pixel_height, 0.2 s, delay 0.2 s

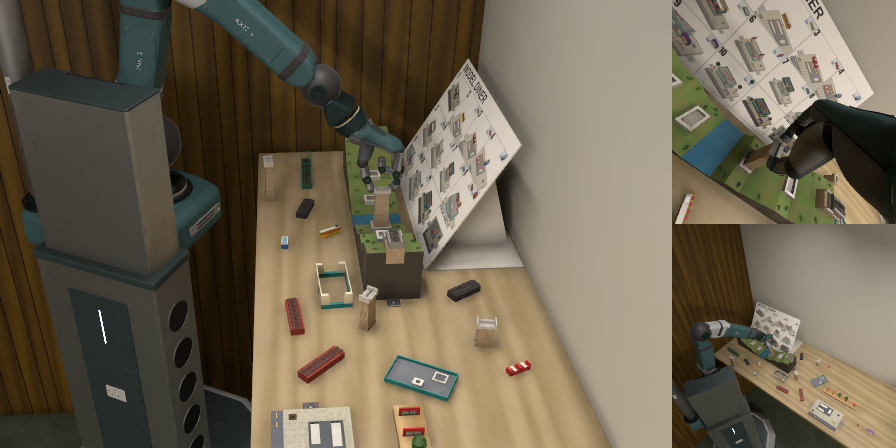R 95 740 1302, 3 99 -11, 100 -3 6, 16, tips 15 25 124, 15 67 125, 6 45 63. Base. Camera 867, 0 54 84, 100 -1 0

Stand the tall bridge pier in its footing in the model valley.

R382182132500500500485t501511498i502490498m500500501 B500500500
